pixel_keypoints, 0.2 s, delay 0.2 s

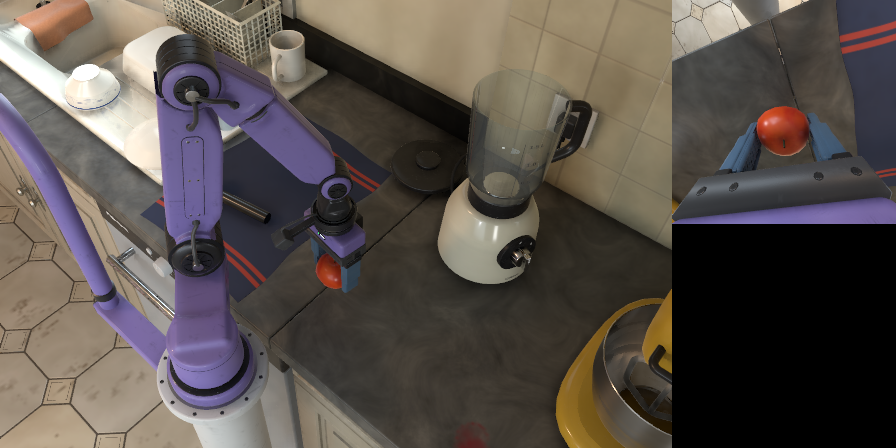R 0 75 1109, 2 65 76, -63 -58 51, 64. Camera 971, -2 -65 -76

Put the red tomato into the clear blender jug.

R510425430527527437495485435
